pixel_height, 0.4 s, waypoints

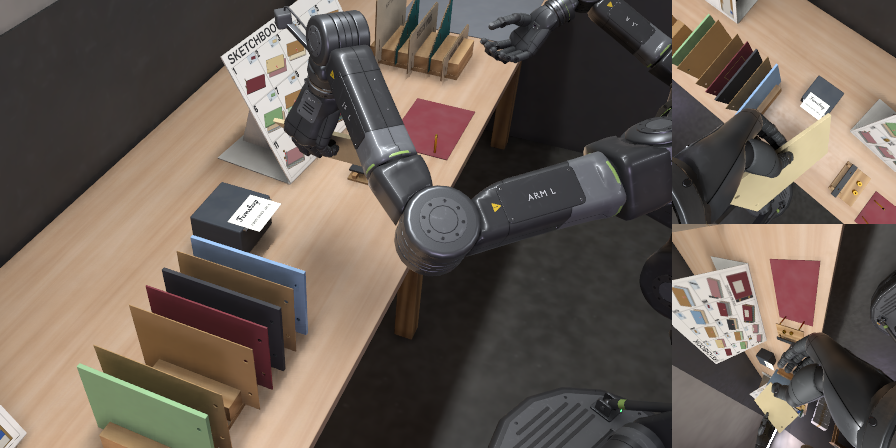R 323 761 1467, -88 -20 -43, -23 97 3, 24, tips 15 27 125, 21 66 125, 4 66 126, -12 67 122, -28 69 109. L -29 707 1030, 25 76 60, 64 -59 49, 0, tips 15 -39 123, 16 -56 125, 3 -53 125, -13 -48 121, -28 -52 109. Base. Camera 1016, 0 66 75, 100 0 0

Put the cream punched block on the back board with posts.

R490033255500500500501t500500500i500500500m500500500r500500500l500501500 L352105305514513482499t500472486i504520491m501508496r501502499l500500500 B501500500
